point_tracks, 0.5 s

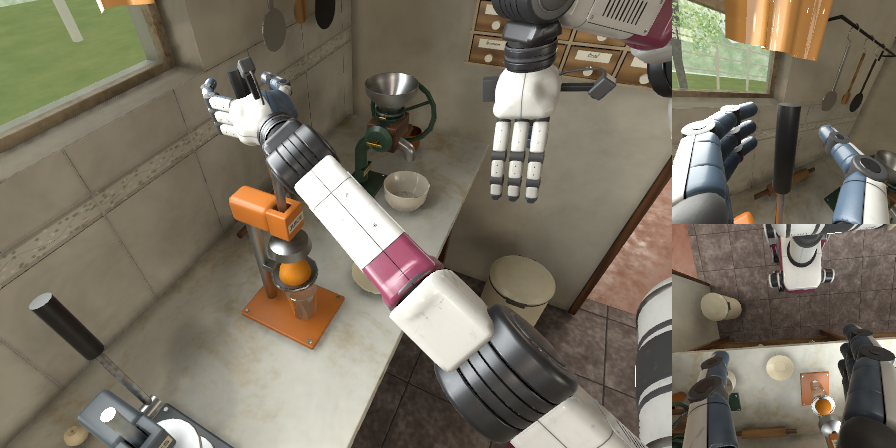R 284 -93 577, 24 77 59, -48 62 -62, 126, tips 0 -75 145, 23 74 147, 0 74 147, -23 74 147. L -157 -220 624, -50 -61 62, 86 -45 26, 74, tips 0 51 145, 23 -38 147, 0 -40 147, -23 -39 147. Camera 804, -5 -72 -69
0: (527.0, 83.5, 0.506)
1: (529.8, 138.6, 0.622)
2: (512.9, 188.8, 0.531)
3: (0.000, -0.075, 0.145)
4: (0.023, 0.074, 0.147)
5: (0.000, 0.074, 0.147)
6: (-0.023, 0.074, 0.147)
10: (267.8, 121.4, 0.550)
11: (264.9, 79.2, 0.636)
12: (212.4, 99.6, 0.612)
13: (0.000, 0.051, 0.145)
14: (0.023, -0.038, 0.147)
15: (0.000, -0.040, 0.147)
16: (-0.023, -0.039, 0.147)

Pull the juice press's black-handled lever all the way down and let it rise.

0: (527.1, 83.4, 0.506)
1: (529.9, 138.5, 0.622)
2: (513.0, 188.7, 0.531)
10: (267.8, 121.3, 0.550)
11: (254.2, 83.4, 0.631)
12: (223.9, 95.1, 0.617)
13: (0.000, 0.032, 0.145)
14: (0.023, -0.016, 0.147)
15: (0.000, -0.017, 0.147)
16: (-0.023, -0.017, 0.147)
